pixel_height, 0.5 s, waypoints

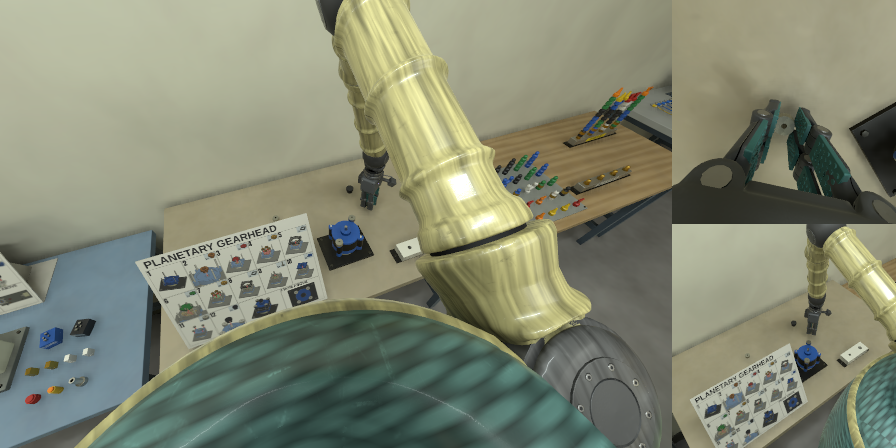R 130 751 664, 0 100 -1, -52 -1 -86, 21. Base. Head -21 53. Camera 793, 0 80 59, 100 0 0

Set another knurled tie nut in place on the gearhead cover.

R345201165500517500479 B500500500
